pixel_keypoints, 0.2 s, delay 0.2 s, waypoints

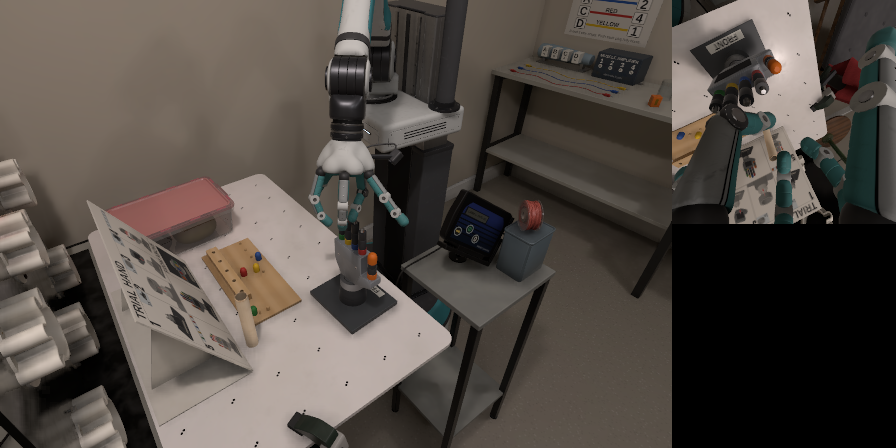R 13 -11 787, -4 95 31, -63 22 -75, 41, tips 0 -29 147, 110 -36 131, 17 23 147, -17 23 147, -112 -36 130. Base. Camera 743, -3 -80 -60

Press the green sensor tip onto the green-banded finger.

R465412526469499525451510509t500500499i503499497m501501499r499500500l500500500 B500500500
